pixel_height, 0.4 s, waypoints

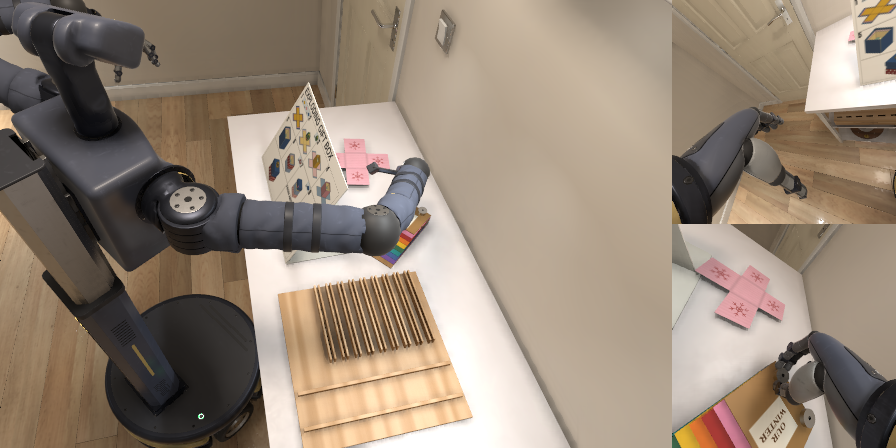R 239 943 878, 0 100 0, 16 0 99, 18, tips 13 28 124, 23 59 125, 6 64 126, -10 40 58, -21 40 52. L -501 720 1096, 0 100 0, -66 0 -75, 96, tips 15 12 123, 21 -106 124, 4 -106 125, -13 -107 122, -28 -104 102. Base. Camera 1002, 5 78 63, 100 -6 0

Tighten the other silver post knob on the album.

R397194058500537500483t504511497i499498499m500490496r499501498l500501499 L136069282 B500500500
